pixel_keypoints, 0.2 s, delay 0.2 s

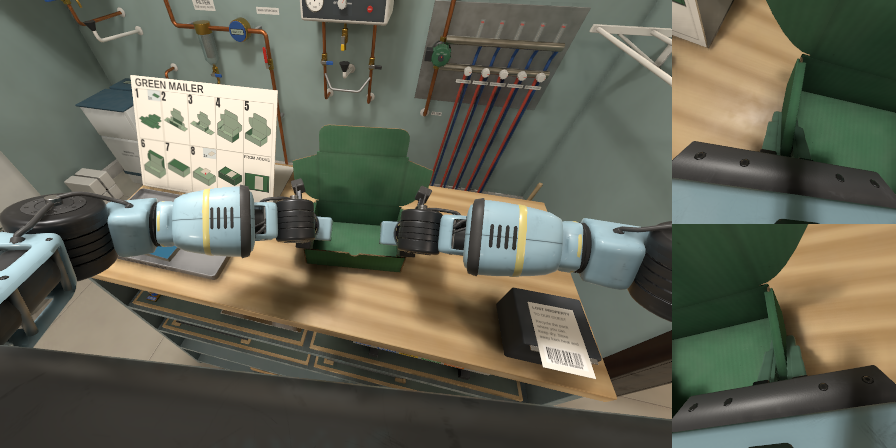R 156 32 672, 7 9 99, 99 9 -7, 9. L -58 19 692, 6 11 99, 99 9 -7, 9. Base. Head 6 49. Camera 1415, 0 -66 -75

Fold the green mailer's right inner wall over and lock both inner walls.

R570522531557525525565526525 L467510511481513510472512509 B500500500
